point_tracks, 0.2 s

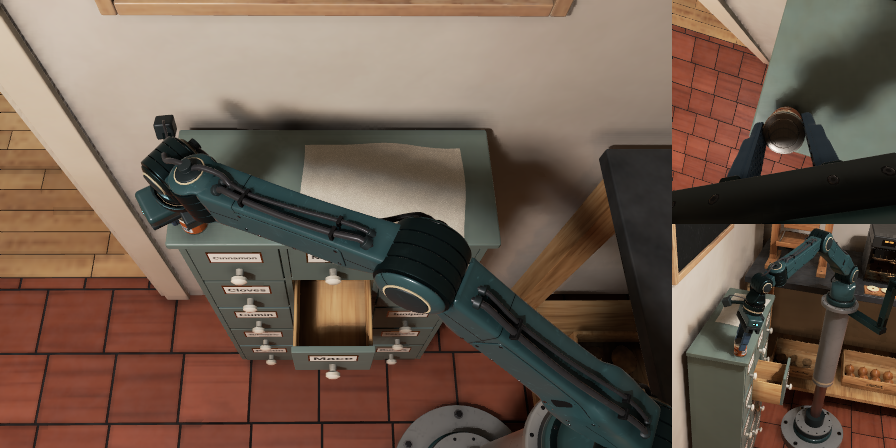R -218 -21 899, -15 20 97, 86 -45 22, 40. Camera 1792, 1 -42 -91
0: (180.2, 188.1, 0.783)
1: (169.7, 218.0, 0.893)
2: (206.9, 199.9, 0.906)

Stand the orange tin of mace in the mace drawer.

0: (179.6, 186.9, 0.778)
1: (172.0, 215.8, 0.888)
2: (203.6, 200.4, 0.900)
